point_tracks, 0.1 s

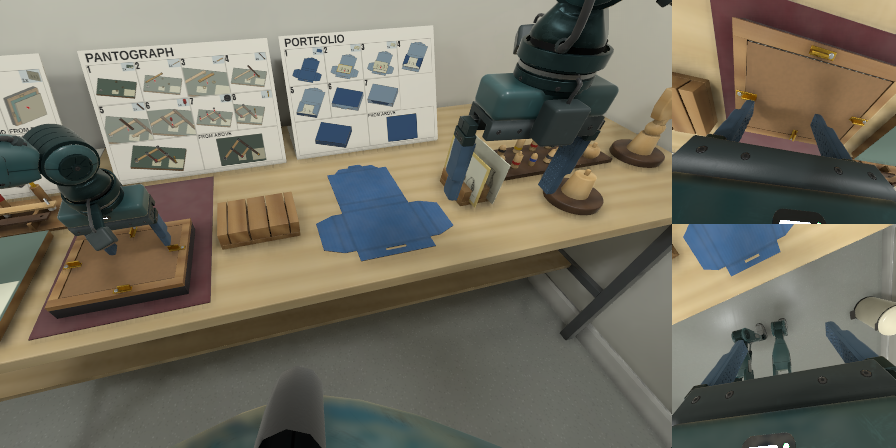R 196 -47 379, 0 71 70, 99 -7 7, 110. L -351 33 570, -5 57 82, -97 17 -18, 80. Base. Camera 489, 0 -71 -70
0: (548.4, 79.3, 0.295)
1: (447.7, 186.9, 0.375)
2: (553.0, 180.2, 0.384)
10: (100.1, 198.9, 0.472)
11: (106.5, 246.7, 0.561)
12: (167.3, 236.4, 0.579)
base: (0.000, 0.000, 0.000)

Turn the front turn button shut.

0: (548.3, 79.2, 0.295)
1: (447.5, 186.9, 0.374)
2: (552.9, 180.1, 0.384)
10: (74.6, 214.6, 0.443)
11: (84.5, 265.7, 0.529)
12: (149.7, 254.2, 0.547)
